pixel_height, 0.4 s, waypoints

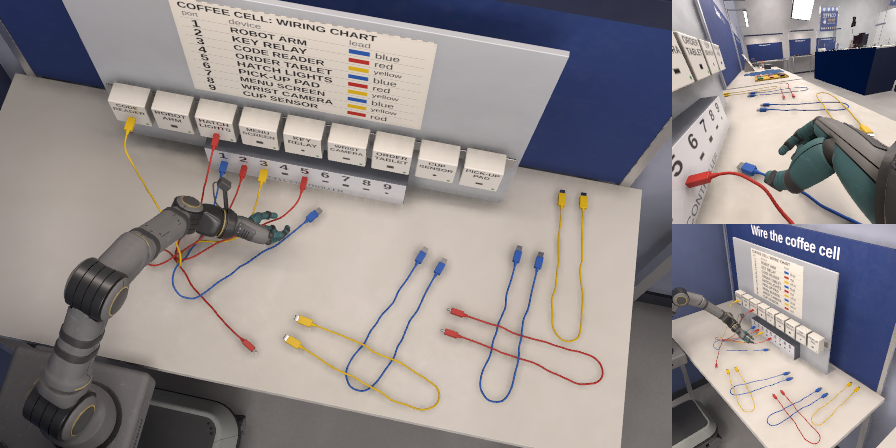R -121 1680 665, 55 65 53, 69 1 -72, 15, tips 12 20 105, 13 59 105, 6 36 62. Base. Camera 1755, 0 93 37, 100 0 0

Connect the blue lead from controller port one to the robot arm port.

R292224046500503499501t500500500i500500500m500500500 B500500500
